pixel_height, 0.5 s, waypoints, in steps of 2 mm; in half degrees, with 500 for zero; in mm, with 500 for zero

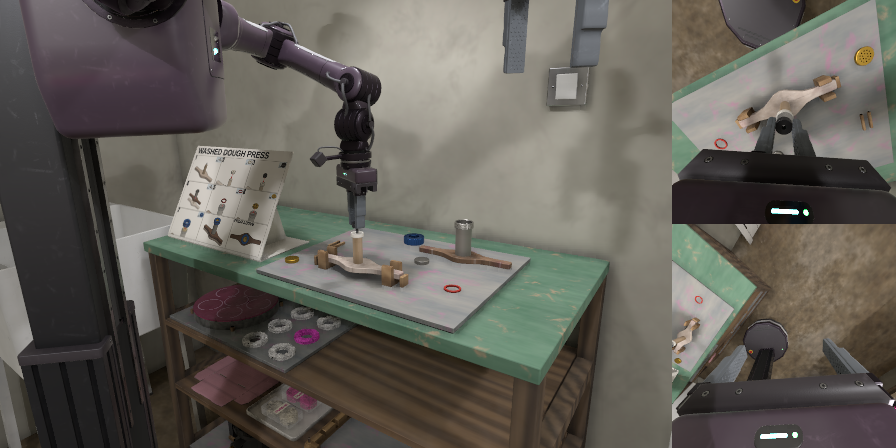R 204 -24 475, 0 100 0, 13 0 -99, 110. L 35 274 981, 0 100 0, -37 0 93, 23. Camera 1253, -1 27 96, 100 4 0

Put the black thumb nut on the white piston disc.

R544057638500500500500 L356224484500500500478
